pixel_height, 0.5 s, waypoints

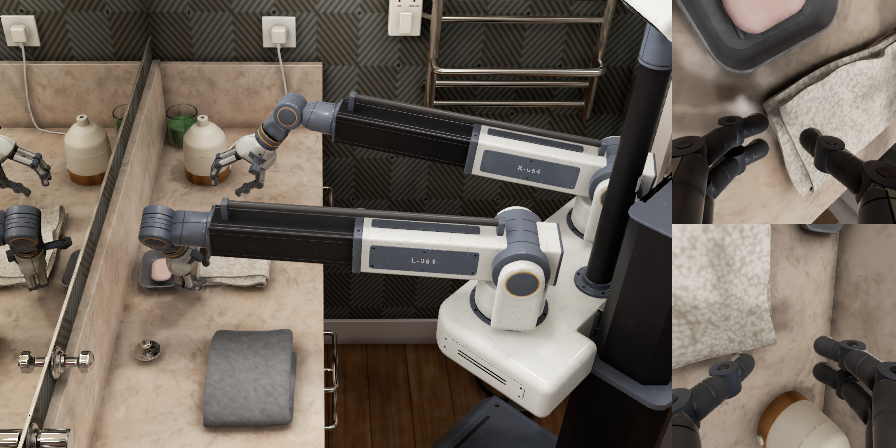R -228 1194 1606, -60 80 0, -80 -60 -5, 46, tips 0 -32 145, 12 31 147, -12 31 147. L -268 1250 1375, 20 87 46, 35 -50 79, 24, tips 0 21 145, 12 -20 147, -12 -20 147. Camera 1308, 1 63 78, 100 -1 0

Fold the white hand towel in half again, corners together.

R228183114500500500501t500500500i500500500m500500500 L201278028500500500499t500501500i500500501m500500500
